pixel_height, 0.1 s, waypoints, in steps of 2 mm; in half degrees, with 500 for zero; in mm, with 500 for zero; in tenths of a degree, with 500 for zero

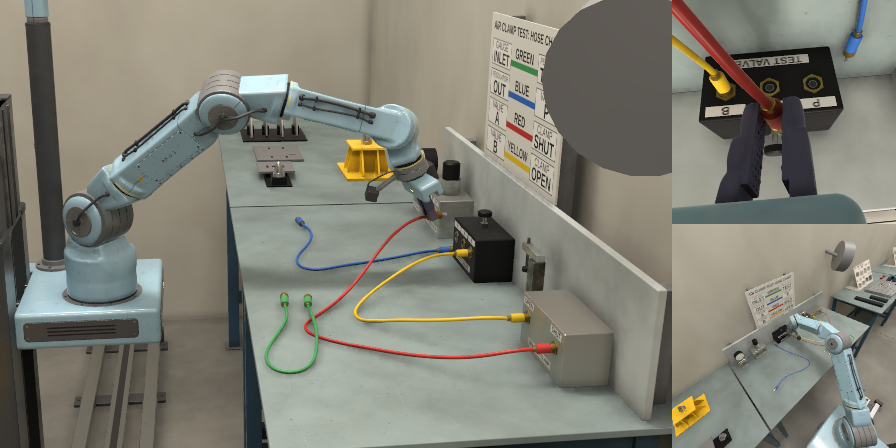R 195 537 1824, 39 91 13, -32 1 95, 13. Base. Camera 1519, 1 30 96, 100 -2 0

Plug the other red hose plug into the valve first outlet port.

R436212493499519500487 B500500500
